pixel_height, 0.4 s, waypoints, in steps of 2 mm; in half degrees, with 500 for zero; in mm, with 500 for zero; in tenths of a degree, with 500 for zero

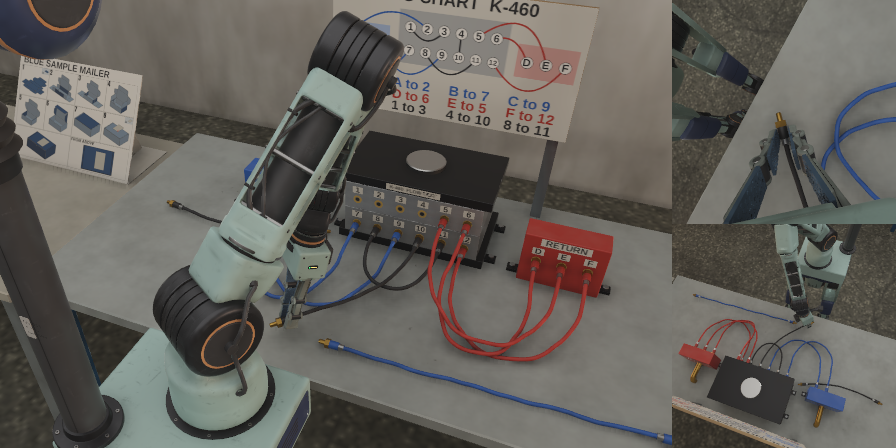R -89 876 862, -21 97 -8, -37 0 93, 18. Base. Camera 1782, 0 61 80, 100 0 0

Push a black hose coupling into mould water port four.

R298276493500522501483 B500500500
